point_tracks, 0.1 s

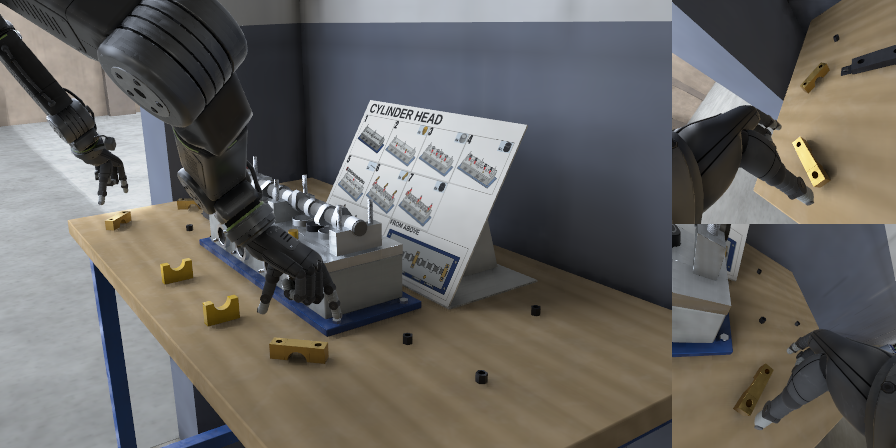R -47 111 889, 3 95 30, 97 4 -23, 61, tips 12 -11 103, 12 89 103, 5 37 63, -8 34 55, -17 33 50. L -487 -65 1503, 3 96 29, -23 29 -93, 61, tips 13 11 103, 13 -89 104, 6 -36 62, -8 -34 55, -18 -33 50. Base. Camera 442, -3 -95 -30
0: (294.0, 220.3, 0.854)
1: (269.0, 306.6, 0.899)
2: (329.3, 310.7, 0.880)
3: (0.012, -0.011, 0.103)
4: (0.012, 0.089, 0.103)
5: (0.005, 0.037, 0.063)
6: (-0.008, 0.034, 0.055)
7: (-0.017, 0.033, 0.050)
10: (105.7, 139.2, 1.468)
11: (102.9, 198.3, 1.466)
12: (122.5, 189.0, 1.541)
13: (0.013, 0.011, 0.103)
14: (0.013, -0.089, 0.104)
15: (0.006, -0.036, 0.062)
16: (-0.008, -0.034, 0.055)
17: (-0.018, -0.033, 0.050)
base: (0.000, 0.000, 0.000)

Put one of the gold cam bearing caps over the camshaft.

0: (294.0, 223.8, 0.856)
1: (269.1, 309.8, 0.900)
2: (329.2, 313.9, 0.882)
10: (105.7, 139.3, 1.468)
11: (102.9, 198.3, 1.466)
12: (122.4, 189.0, 1.541)
13: (0.013, 0.011, 0.104)
